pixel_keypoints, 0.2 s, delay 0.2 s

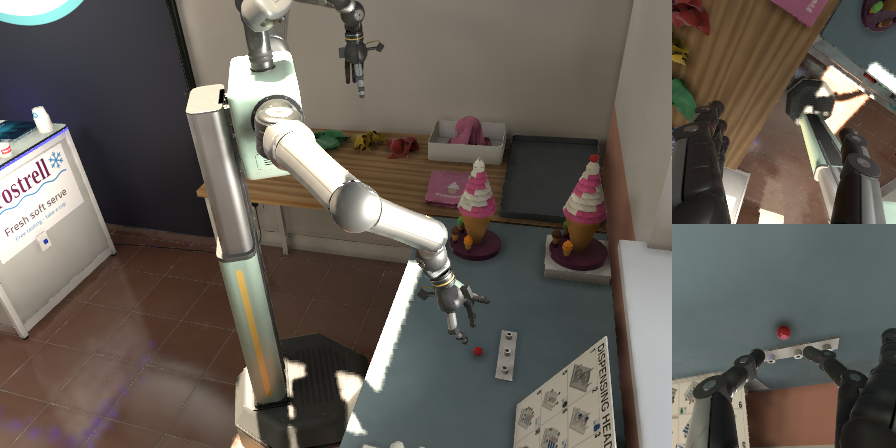R 337 270 1430, 45 84 31, 50 -53 69, 44, tips 0 -32 145, 23 102 129, 0 30 147, -23 102 130. L 73 -464 1873, 9 83 55, 13 54 -83, 126, tips 0 76 145, 23 -74 147, 0 -74 147, -23 -74 147. Base. Camera 1902, -10 -83 -55

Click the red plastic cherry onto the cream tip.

R611599502625668500635641503t500499500i500500500m500501500r500500500 L518239500524304500517282500 B500500500
